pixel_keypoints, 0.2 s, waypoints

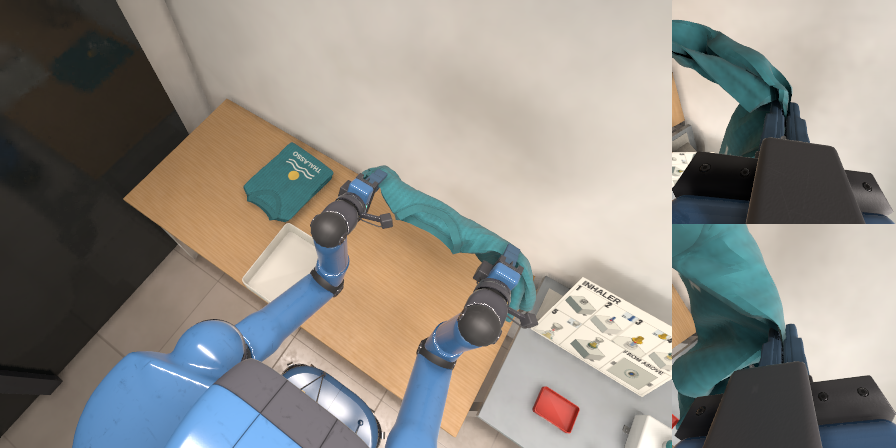R 386 65 874, 54 -56 63, 19 -65 -74, 7. L 105 -113 958, 54 -56 63, 19 -65 -74, 7. Base. Camera 2388, 0 -42 -91

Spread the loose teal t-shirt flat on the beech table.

R658596499670547496675539502 L517468500543425503541433497 B500500500
